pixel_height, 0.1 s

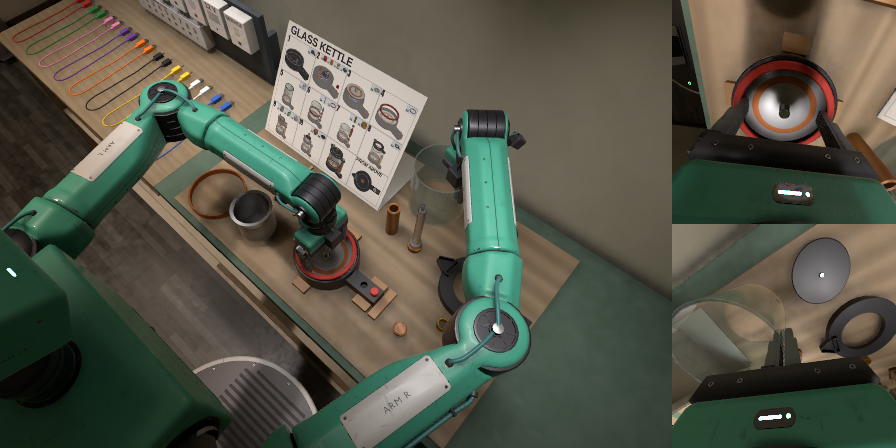R 230 794 534, 1 100 0, 49 0 -87, 4. L -73 854 440, 0 100 0, 69 0 73, 100. Base. Camera 916, -5 86 51, 100 6 0

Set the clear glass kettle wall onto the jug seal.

R460195121500500500496 L325250056500500500505 B500500500
